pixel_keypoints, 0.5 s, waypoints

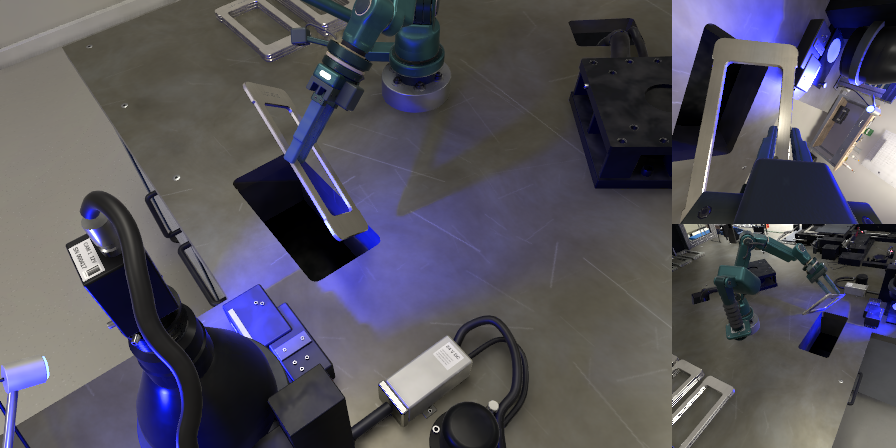R -60 -106 824, -48 82 32, -40 12 -91, 20. Camera 1547, -9 -63 -77

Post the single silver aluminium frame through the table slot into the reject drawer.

R489294513452395501446396522
